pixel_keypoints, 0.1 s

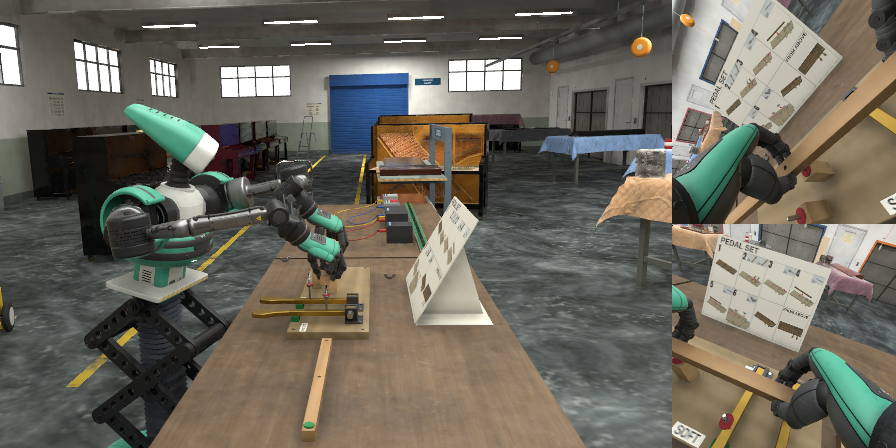R -21 125 1511, 6 84 55, 100 -4 -6, 16, tips 15 28 125, 24 59 126, 6 60 125, -10 42 56, -22 42 51. L -12 83 1712, 6 89 45, -100 4 6, 16, tips 16 -31 124, 24 -62 125, 8 -62 126, -10 -43 56, -22 -42 51. Base. Camera 1376, -2 -98 -18

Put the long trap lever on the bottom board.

R487518501487576501495577501t502525492i498485495m499490495r500501500l500500500 L492488500492544500498545500t504468486i497515494m498516493r500501500l501500500 B500500500
